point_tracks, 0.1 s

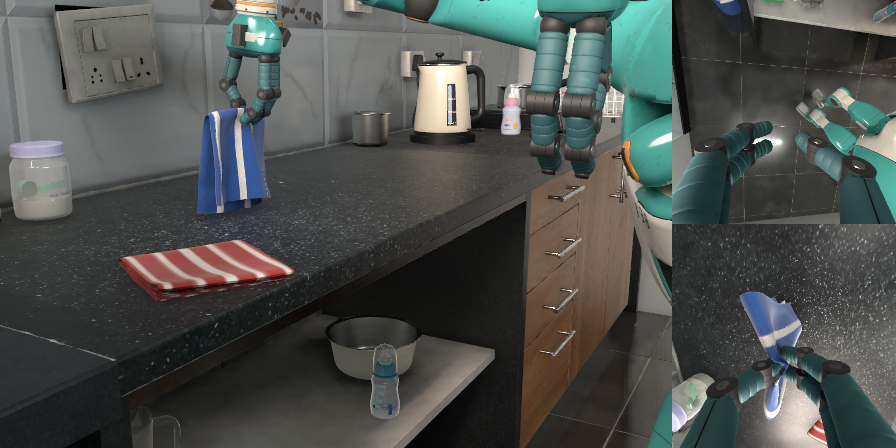R -134 -167 1109, -11 95 30, 87 24 -43, 0, tips 0 -9 145, 12 4 147, -12 3 146. L 172 -56 526, 4 93 35, 52 -32 79, 24, tips 0 21 145, 12 -20 146, -12 -20 146. Camera 1078, -1 -97 -22
0: (253.4, 32.4, 1.074)
1: (241.6, 112.1, 1.114)
2: (252.4, 114.5, 1.105)
3: (0.000, -0.009, 0.145)
4: (0.012, 0.004, 0.147)
5: (-0.012, 0.003, 0.146)
10: (587.5, -30.6, 0.483)
11: (581.7, 138.5, 0.543)
12: (565.8, 153.1, 0.508)
13: (0.000, 0.021, 0.145)
14: (0.012, -0.020, 0.146)
15: (-0.012, -0.020, 0.146)

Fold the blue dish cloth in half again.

0: (245.6, 21.8, 1.077)
1: (231.9, 101.0, 1.119)
2: (242.4, 103.7, 1.110)
3: (0.000, 0.022, 0.125)
4: (0.012, -0.021, 0.132)
5: (-0.012, -0.021, 0.132)
10: (587.5, -30.5, 0.483)
11: (581.6, 138.5, 0.543)
12: (565.7, 153.2, 0.508)
13: (0.000, 0.021, 0.146)
14: (0.012, -0.021, 0.147)
15: (-0.012, -0.020, 0.147)
